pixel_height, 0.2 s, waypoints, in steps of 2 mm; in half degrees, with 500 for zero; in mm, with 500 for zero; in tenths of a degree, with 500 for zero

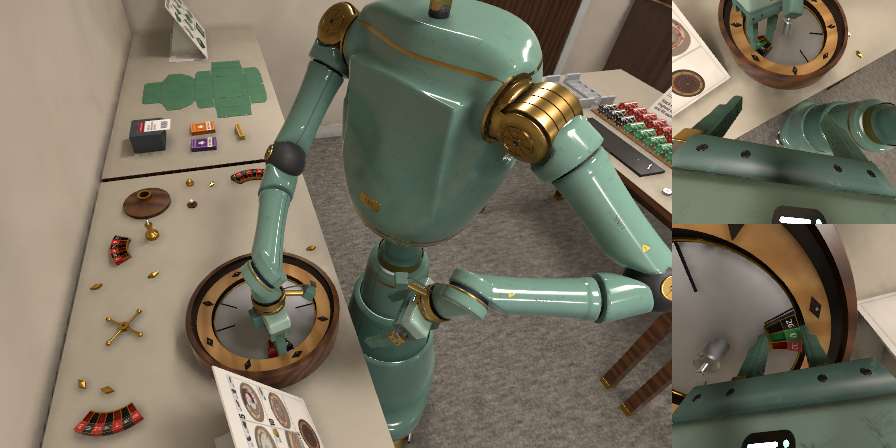R -110 856 522, 7 99 -11, 45 -13 -89, 44. L 116 728 499, -57 77 29, 44 0 90, 110. Base. Camera 1754, 2 68 73, 100 -3 0

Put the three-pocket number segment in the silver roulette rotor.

R276340449500500500504 L383317513 B500500500
